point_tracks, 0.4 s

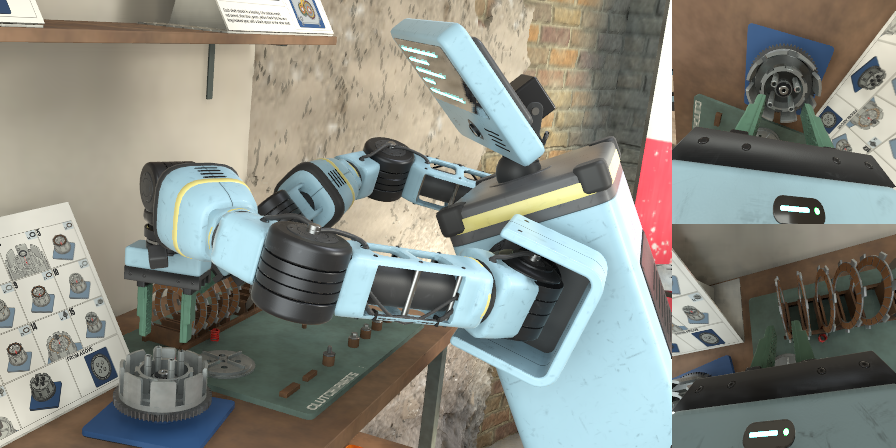R -235 108 1483, -70 56 44, 42 -18 89, 22. L -243 150 1243, -9 97 24, -97 -13 19, 50. Base. Camera 602, 9 -97 -24
0: (242.9, 247.8, 1.430)
1: (189.7, 289.6, 1.464)
2: (203.8, 283.5, 1.502)
10: (168.0, 247.4, 1.214)
11: (141.4, 324.6, 1.250)
12: (187.6, 332.4, 1.236)
base: (0.000, 0.000, 0.000)

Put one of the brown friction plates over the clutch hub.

0: (236.9, 252.8, 1.437)
1: (184.9, 294.0, 1.473)
2: (197.5, 288.4, 1.507)
10: (167.9, 247.5, 1.215)
11: (141.4, 324.6, 1.250)
12: (187.6, 332.4, 1.236)
